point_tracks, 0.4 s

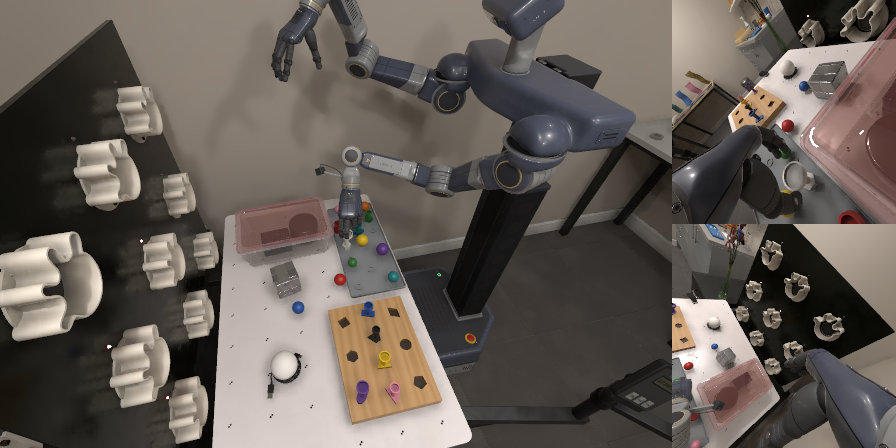R -91 -410 858, 3 71 70, -75 48 -45, 96, tips 15 -12 123, 21 106 124, 4 106 125, -13 107 122, -28 104 102. L 32 12 1088, 3 71 70, 9 -70 71, 56, tips 15 -11 124, 24 -82 125, 7 -82 125, -10 -40 66, -21 -39 59. Base. Camera 881, -3 -71 -70
0: (295.3, 17.4, 0.774)
1: (317.6, 63.9, 0.884)
2: (282.8, 75.5, 0.832)
3: (0.015, -0.012, 0.123)
4: (0.021, 0.106, 0.124)
5: (0.004, 0.106, 0.125)
6: (-0.013, 0.107, 0.122)
7: (-0.028, 0.104, 0.102)
10: (344.0, 199.6, 1.004)
11: (345.1, 218.9, 1.115)
12: (343.7, 234.8, 1.061)
13: (0.015, -0.011, 0.124)
14: (0.024, -0.082, 0.125)
15: (0.007, -0.082, 0.125)
16: (-0.010, -0.040, 0.066)
17: (-0.021, -0.039, 0.059)
base: (0.000, 0.000, 0.000)

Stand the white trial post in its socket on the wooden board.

0: (295.3, 17.4, 0.774)
1: (317.6, 64.0, 0.884)
2: (282.8, 75.5, 0.832)
10: (344.7, 206.3, 1.023)
11: (345.8, 224.7, 1.133)
12: (344.4, 240.5, 1.080)
13: (0.015, -0.012, 0.124)
